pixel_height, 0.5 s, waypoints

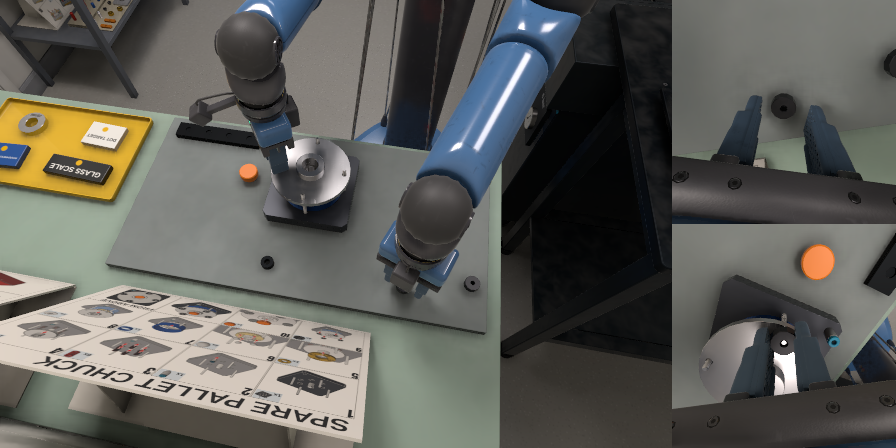R -108 561 414, 0 100 0, -39 0 92, 22. L 102 610 216, 0 100 0, 85 0 -53, 41. Base. Camera 659, -1 89 46, 100 1 0

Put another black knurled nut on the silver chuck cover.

R275157100500613500488 L406279049500502500500 B500500500
